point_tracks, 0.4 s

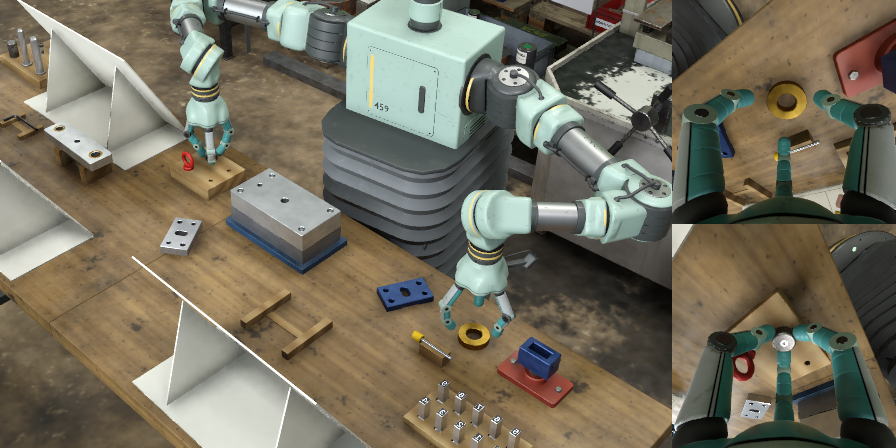R -279 -158 2096, -1 78 63, 93 23 -28, 24, tips 0 -20 146, 18 10 146, -17 10 146. L 251 168 1688, -1 78 63, 72 44 -53, 76, tips 0 46 146, 40 -23 147, -40 -23 147. Camera 1243, 1 -78 -63
0: (205.9, 106.2, 2.021)
1: (201.3, 150.3, 2.103)
2: (219.0, 154.5, 2.090)
3: (0.000, -0.020, 0.146)
4: (0.018, 0.010, 0.146)
5: (-0.017, 0.010, 0.146)
10: (481.9, 266.5, 1.613)
11: (496.5, 329.7, 1.663)
12: (453.8, 303.5, 1.714)
13: (0.000, 0.046, 0.146)
14: (0.040, -0.023, 0.147)
15: (-0.040, -0.023, 0.147)

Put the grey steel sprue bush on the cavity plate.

0: (205.4, 101.7, 2.015)
1: (203.9, 146.9, 2.094)
2: (215.5, 149.6, 2.086)
3: (0.000, -0.016, 0.144)
4: (0.014, 0.008, 0.144)
5: (-0.013, 0.005, 0.144)
10: (481.8, 266.5, 1.613)
11: (496.6, 329.8, 1.663)
12: (453.7, 303.5, 1.714)
13: (0.000, 0.046, 0.147)
